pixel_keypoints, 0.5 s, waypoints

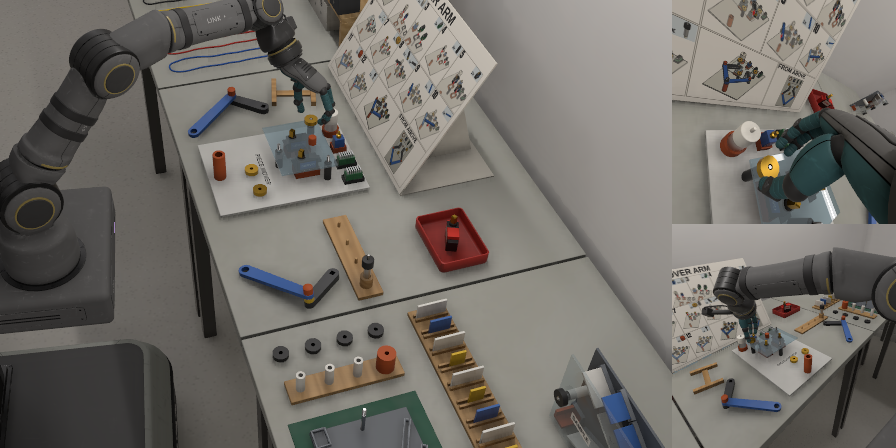R -44 -210 1702, -4 71 70, 84 40 -36, 37, tips 12 14 104, 18 63 105, 3 64 105. Camera 1134, 4 -71 -71

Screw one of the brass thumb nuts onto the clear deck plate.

R477253499459335490491328510t500500500i500500500m500501500
